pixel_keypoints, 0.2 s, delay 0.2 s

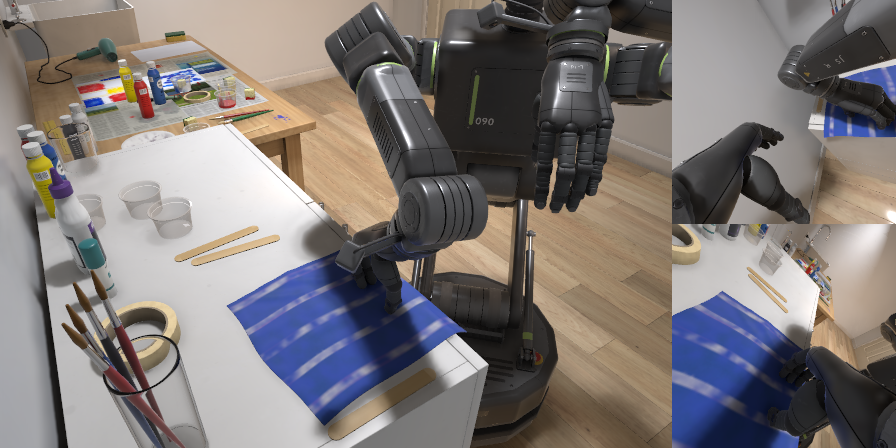R 58 96 673, 8 80 60, -50 -48 72, 46, tips 15 16 124, 21 78 125, 4 77 125, -12 78 122, -27 80 109. L 259 -61 600, 4 82 58, 24 -57 79, 96, tips 15 12 123, 21 -106 124, 4 -106 125, -13 -107 122, -28 -104 102. Camera 482, -4 -82 -58

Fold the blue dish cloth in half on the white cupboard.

R529462492544597474524553491t500497500i500503501m500503500r500503500l500502500 L726287499700402484707456517t500482501i500518501m500517500r500518500l501512506
